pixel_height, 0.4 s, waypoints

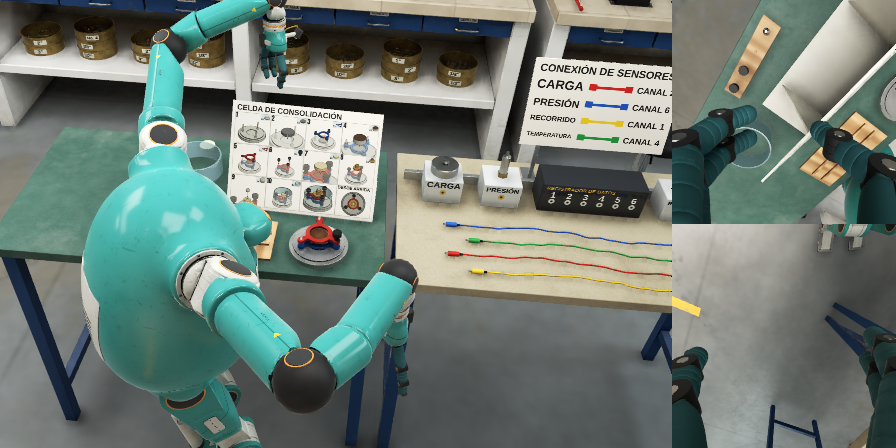R 144 1099 837, -1 100 0, -42 0 91, 126, tips 0 -75 146, 12 74 147, -12 74 147. L -129 940 1668, 0 100 0, 48 0 -88, 45, tips 0 31 145, 12 -31 147, -12 -31 146. Base. Camera 1260, 3 66 75, 100 -4 0

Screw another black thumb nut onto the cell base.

R384358162500500500500i500500500m500500500 L264069312501503500501t500500500m500500500 B500500500
